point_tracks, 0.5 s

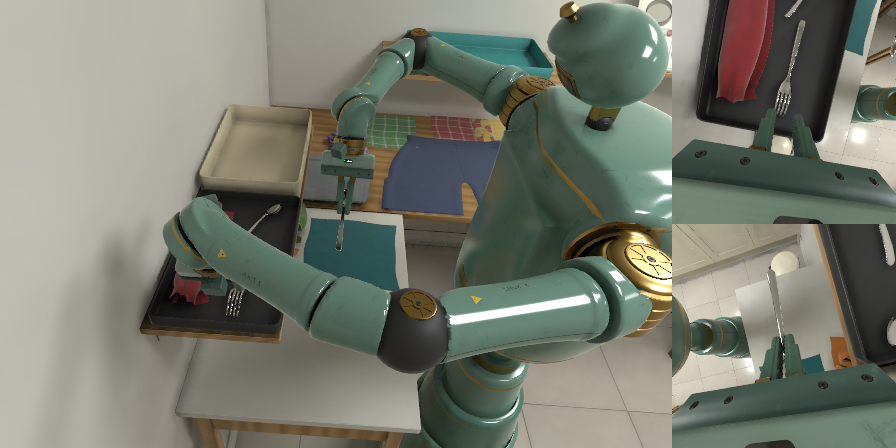R 17 -34 1011, -9 96 25, -99 -11 3, 6. L -181 100 784, -3 42 91, 100 7 0, 24. Base. Camera 1028, 5 -73 -68
0: (348.2, 152.5, 0.981)
1: (348.5, 208.0, 1.011)
2: (336.9, 206.7, 1.012)
10: (213.9, 256.8, 0.676)
11: (241.2, 282.9, 0.784)
12: (215.6, 281.1, 0.784)
base: (0.000, 0.000, 0.000)

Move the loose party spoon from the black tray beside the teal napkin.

0: (359.2, 154.6, 1.088)
1: (360.2, 204.6, 1.119)
2: (349.6, 203.7, 1.119)
10: (220.6, 243.6, 0.707)
11: (245.6, 273.3, 0.814)
12: (220.9, 271.6, 0.814)
